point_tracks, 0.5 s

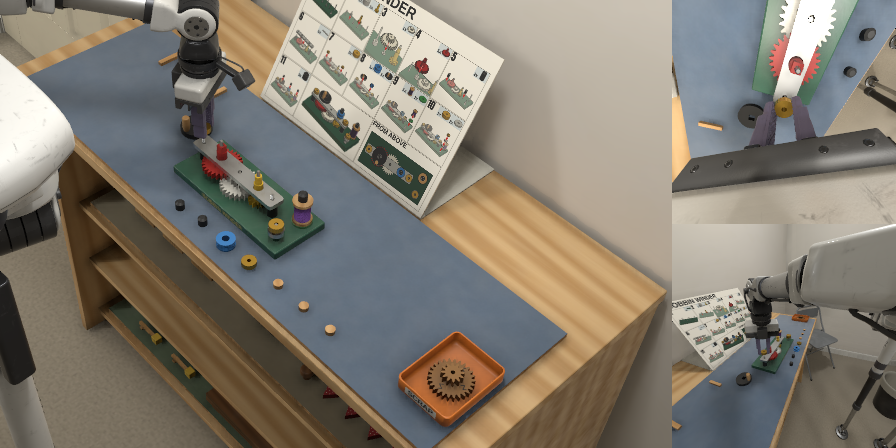R -223 -167 1720, -5 69 72, -29 68 -67, 22. Base. Camera 1235, 5 -69 -72
0: (199.5, 66.9, 1.634)
1: (207.5, 116.4, 1.735)
2: (198.1, 131.8, 1.706)
base: (0.000, 0.000, 0.000)

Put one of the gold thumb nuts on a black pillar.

0: (199.6, 71.6, 1.641)
1: (206.9, 121.6, 1.740)
2: (198.9, 134.9, 1.715)
